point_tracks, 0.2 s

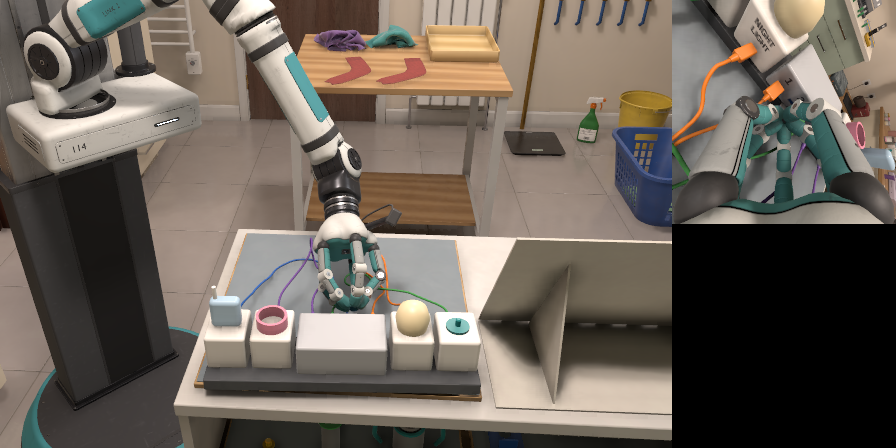R 25 125 1012, 9 90 -43, -100 8 -4, 7, tips 0 -13 143, 11 -4 142, 6 8 142, -7 9 143, -9 -4 142. Base. Camera 1560, 0 -85 -53
0: (343.1, 233.6, 1.064)
1: (359.0, 301.3, 1.013)
2: (341.9, 302.8, 1.012)
3: (0.000, -0.013, 0.143)
4: (0.011, -0.004, 0.142)
5: (0.006, 0.008, 0.142)
6: (-0.007, 0.009, 0.143)
7: (-0.009, -0.004, 0.142)
base: (0.000, 0.000, 0.000)

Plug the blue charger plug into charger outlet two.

0: (343.1, 233.5, 1.064)
1: (363.5, 300.9, 1.013)
2: (337.4, 303.2, 1.011)
3: (0.000, -0.019, 0.146)
4: (0.019, -0.006, 0.147)
5: (0.011, 0.016, 0.147)
6: (-0.012, 0.015, 0.147)
7: (-0.019, -0.006, 0.147)
